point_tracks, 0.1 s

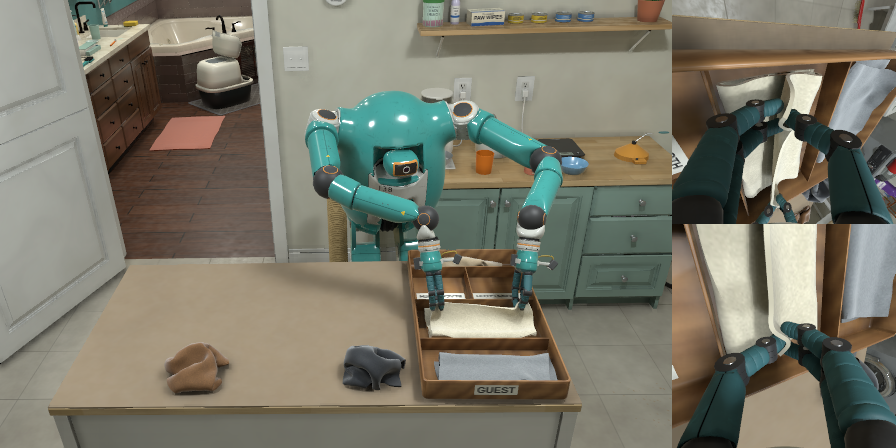R 273 218 1668, 13 99 1, -5 2 -100, 0, tips 0 -5 146, 12 5 148, -12 4 146. L 500 217 1656, -11 99 3, -4 2 -100, 0, tips 0 8 143, 12 -8 145, -12 -6 144. Base. Camera 1878, -3 -87 -48
0: (429.9, 259.6, 1.666)
1: (435.0, 302.8, 1.678)
2: (435.8, 304.0, 1.658)
3: (0.000, -0.005, 0.146)
4: (0.012, 0.005, 0.148)
5: (-0.012, 0.004, 0.146)
10: (525.7, 259.3, 1.653)
11: (521.4, 304.0, 1.646)
12: (519.4, 302.9, 1.666)
13: (0.000, 0.008, 0.143)
14: (0.012, -0.008, 0.145)
15: (-0.012, -0.006, 0.144)
base: (0.000, 0.000, 0.000)

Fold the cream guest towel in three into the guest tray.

0: (429.6, 259.3, 1.675)
1: (434.7, 301.9, 1.691)
2: (435.4, 303.2, 1.671)
3: (0.000, 0.021, 0.130)
4: (0.012, -0.016, 0.136)
5: (-0.012, -0.014, 0.137)
10: (524.9, 258.9, 1.661)
11: (520.0, 303.2, 1.659)
12: (518.0, 301.8, 1.679)
13: (0.000, -0.010, 0.133)
14: (0.012, 0.007, 0.138)
15: (-0.012, 0.006, 0.138)
